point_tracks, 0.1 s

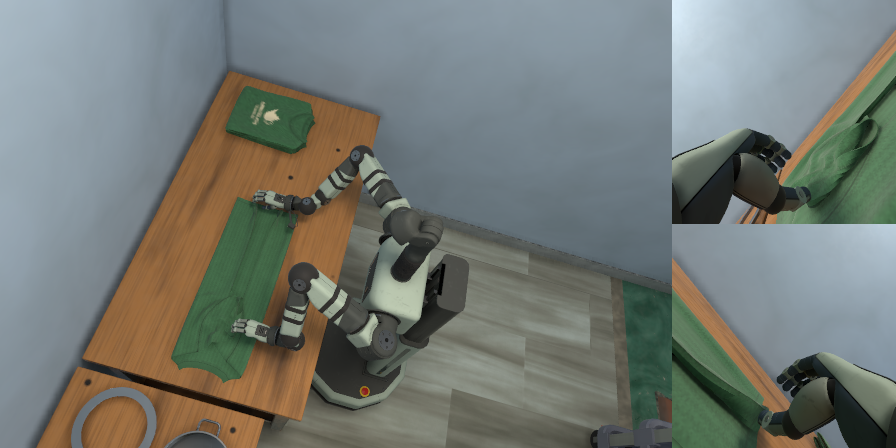R -304 -79 1860, -74 16 65, -63 -51 -59, 37, tips 13 14 104, 17 64 105, 4 64 105, -10 65 102. L -324 357 1609, -73 19 66, 65 51 56, 38, tips 13 -14 105, 18 -65 105, 3 -64 106, -10 -65 102. Base. Camera 1693, 16 -46 -87
0: (278.4, 197.2, 1.782)
1: (263.7, 206.9, 1.877)
2: (253.2, 199.2, 1.843)
3: (0.013, 0.014, 0.104)
4: (0.017, 0.064, 0.105)
5: (0.004, 0.064, 0.105)
6: (-0.010, 0.065, 0.102)
10: (262.5, 325.0, 1.530)
11: (247.1, 330.0, 1.626)
12: (234.2, 323.5, 1.593)
13: (0.013, -0.014, 0.105)
14: (0.018, -0.065, 0.105)
15: (0.003, -0.064, 0.106)
16: (-0.010, -0.065, 0.102)
base: (0.000, 0.000, 0.000)

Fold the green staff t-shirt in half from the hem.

0: (277.3, 195.0, 1.770)
1: (265.2, 206.3, 1.870)
2: (253.8, 198.9, 1.840)
4: (0.017, 0.065, 0.106)
6: (-0.010, 0.064, 0.103)
10: (261.1, 322.8, 1.519)
11: (248.8, 329.3, 1.619)
12: (235.0, 322.8, 1.590)
14: (0.018, -0.065, 0.106)
16: (-0.010, -0.064, 0.102)
